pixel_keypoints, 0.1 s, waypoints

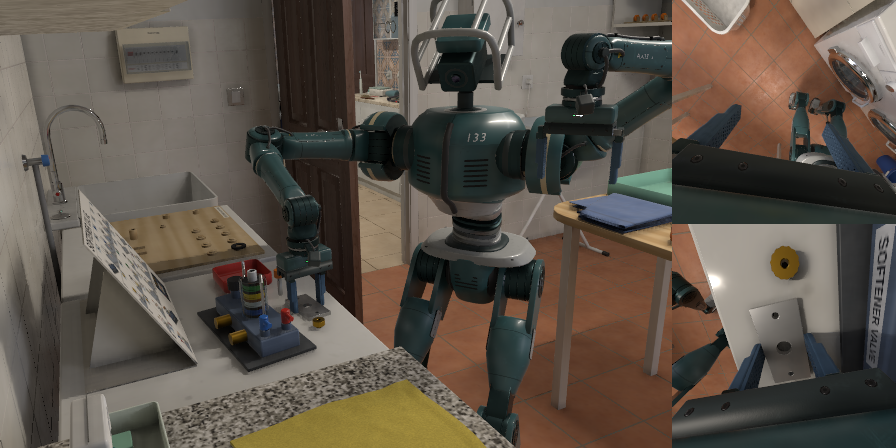R -62 172 1272, 5 95 30, -85 20 -48, 54. L 428 -89 1046, 5 95 30, -85 -12 51, 110. Base. Camera 1411, -5 -95 -30

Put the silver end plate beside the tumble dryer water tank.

R467540500488609503453625497 L743322500 B500500500
